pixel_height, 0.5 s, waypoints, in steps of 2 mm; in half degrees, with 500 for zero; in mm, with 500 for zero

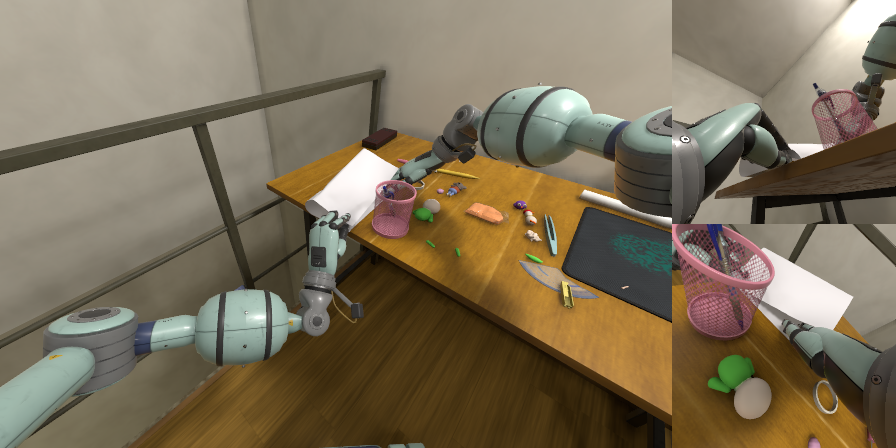R 199 385 573, 11 99 -4, -92 11 39, 29, tips 55 104 74, 27 143 97, 4 154 100, -17 145 98. L 23 365 471, 41 7 91, 23 96 -18, 0, tips 13 -40 125, 17 -52 126, 6 -44 70, -10 -40 63. Camera 1124, 0 62 78, 100 0 0

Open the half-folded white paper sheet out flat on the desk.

R412201369500500500497t501500500i500500500m500491511r500499501 L345218380500500500501t503495499i500504499m500500501r500500501
